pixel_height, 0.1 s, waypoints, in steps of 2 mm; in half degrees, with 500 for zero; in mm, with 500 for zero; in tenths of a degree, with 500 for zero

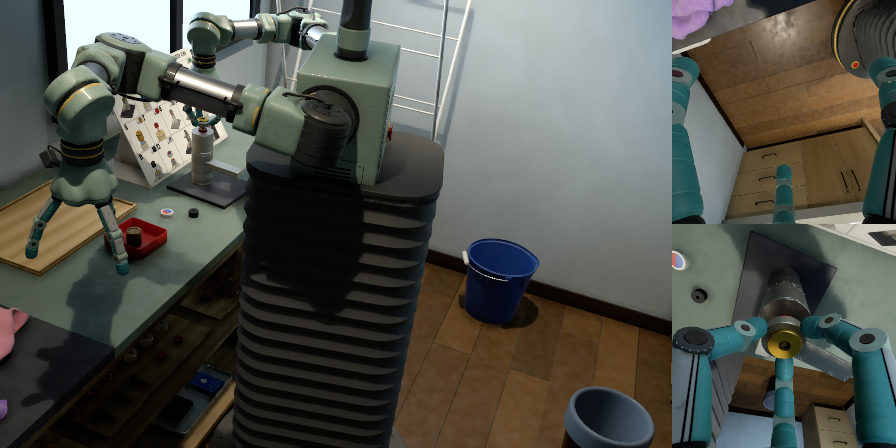R -268 789 1856, 0 100 0, 59 0 81, 34, tips 0 -25 146, 21 12 146, -22 13 146. L -314 648 988, 0 100 0, 15 0 99, 142, tips 0 82 147, 71 -41 147, -71 -41 147. Base. Camera 1786, 6 50 87, 99 -11 0

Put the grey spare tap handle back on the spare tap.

R202121496500500500485t500514494i482489492m520488490 L088244569500500500500 B500500499
